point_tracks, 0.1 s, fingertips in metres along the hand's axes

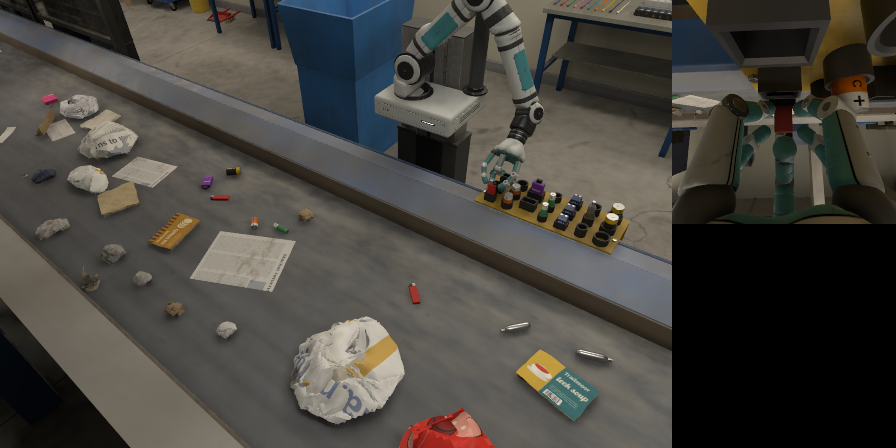R 512 -133 1574, -45 89 -1, 4 1 -100, 36, tips 0 -31 147, 29 -9 147, 16 21 147, 13 -17 93, -25 -8 147. Base. Camera 1189, -8 -74 -66
0: (510.2, 148.8, 1.575)
1: (490.5, 182.5, 1.602)
2: (496.8, 181.2, 1.546)
3 thumb: (0.000, -0.031, 0.147)
4 index: (0.029, -0.009, 0.147)
5 middle: (0.016, 0.021, 0.147)
6 ring: (0.013, -0.017, 0.093)
7 little: (-0.025, -0.008, 0.147)
base: (0.000, 0.000, 0.000)

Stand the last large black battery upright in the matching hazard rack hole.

0: (510.8, 145.6, 1.567)
1: (491.0, 179.6, 1.594)
2: (497.3, 178.2, 1.538)
5 middle: (0.016, 0.022, 0.147)
6 ring: (0.013, -0.017, 0.094)
7 little: (-0.025, -0.009, 0.147)
